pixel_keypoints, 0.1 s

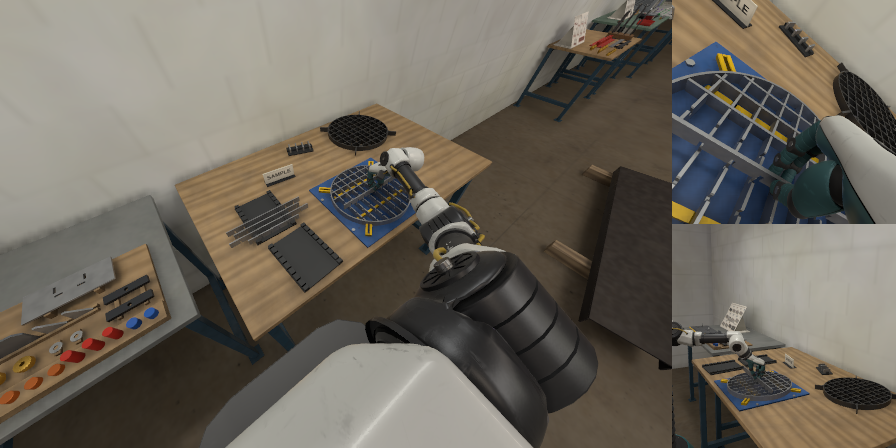R 156 -151 916, -2 59 81, -59 -66 46, 0, tips 15 40 124, 24 54 125, 6 55 126, -10 43 56, -22 41 51. Base. Head -38 52. Camera 699, 0 -61 -79

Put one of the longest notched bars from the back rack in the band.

R542409498539446500535441500t501513495i498493497m500494497r500500500l501499501 B500500500
